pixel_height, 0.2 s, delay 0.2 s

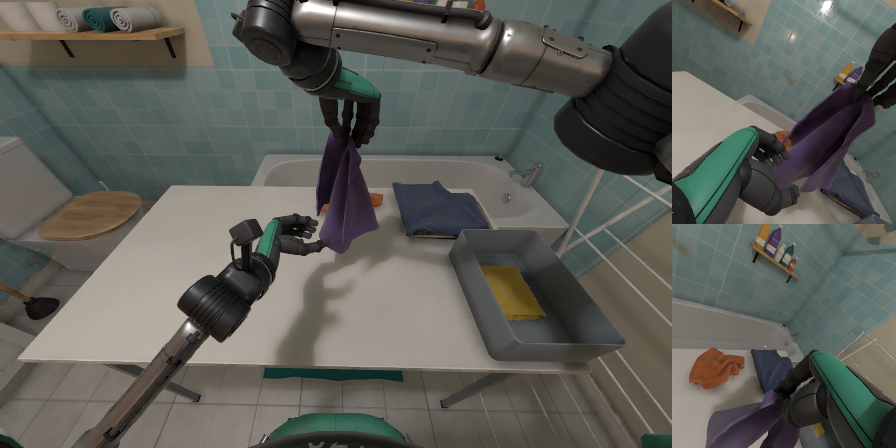R 19 187 415, 8 98 16, 69 -17 70, 0, tips 12 38 123, 21 49 125, 6 53 127, -13 47 121, -28 49 109. L -37 335 311, 80 40 46, 50 -1 -87, 37, tips 15 -21 124, 21 -72 125, 4 -73 125, -12 -73 122, -28 -75 109. Base. Head 0 41. Camera 573, 0 70 71, 100 0 0

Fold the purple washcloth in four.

R345136387t509540476i497474486m499484491r500500500l500501500 L335233235500495500499t500500500i500500500m500500500r500500500l501500500 B500500500
